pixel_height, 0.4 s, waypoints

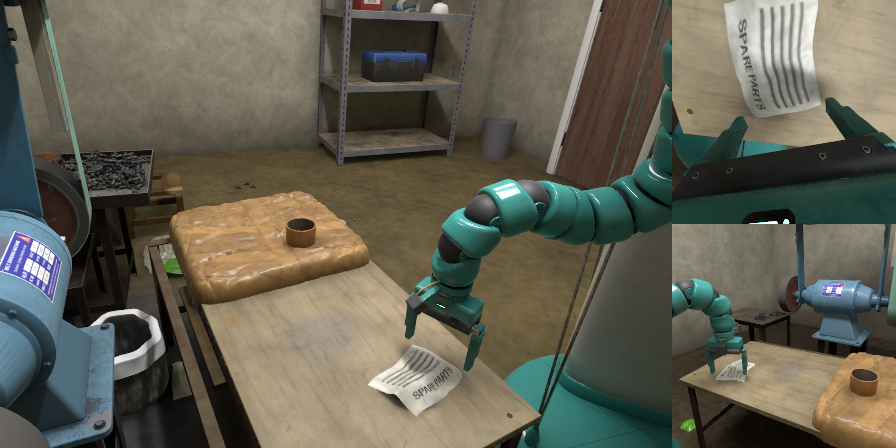R 215 559 615, 0 100 0, -77 0 64, 110. Camera 598, 2 46 89, 100 -5 0

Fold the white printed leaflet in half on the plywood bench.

R436347034499496498500
